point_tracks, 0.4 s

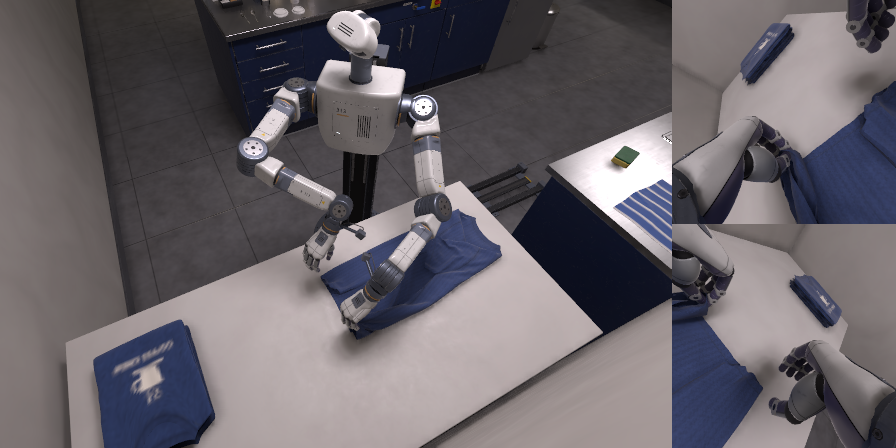R -46 133 1238, 0 59 81, -69 59 -42, 41, tips 15 19 124, 21 75 125, 4 75 125, -13 76 122, -28 78 109. L 54 297 1155, 5 65 76, 92 -33 23, 0, tips 17 -52 120, 23 -59 127, 5 -51 124, -13 -50 122, -27 -51 109. Base. Camera 1183, 0 -59 -81
0: (320.5, 242.8, 1.140)
1: (327.9, 256.3, 1.251)
2: (315.3, 267.5, 1.225)
3: (0.015, 0.019, 0.124)
4: (0.021, 0.075, 0.125)
5: (0.004, 0.075, 0.125)
6: (-0.013, 0.076, 0.122)
7: (-0.028, 0.078, 0.109)
10: (351.6, 297.6, 1.064)
11: (354.8, 315.0, 1.157)
12: (349.1, 317.5, 1.152)
13: (0.017, -0.052, 0.120)
14: (0.023, -0.059, 0.127)
15: (0.005, -0.051, 0.124)
16: (-0.013, -0.050, 0.122)
17: (-0.027, -0.051, 0.109)
base: (0.000, 0.000, 0.000)

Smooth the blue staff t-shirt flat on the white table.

0: (320.5, 242.9, 1.141)
1: (327.8, 256.3, 1.251)
2: (315.2, 267.6, 1.225)
4: (0.021, 0.074, 0.125)
6: (-0.013, 0.076, 0.121)
7: (-0.028, 0.077, 0.109)
10: (347.9, 297.4, 1.094)
11: (350.0, 311.8, 1.193)
12: (344.2, 313.7, 1.189)
13: (0.017, -0.057, 0.118)
14: (0.021, -0.045, 0.122)
15: (0.004, -0.049, 0.123)
base: (0.000, 0.000, 0.001)
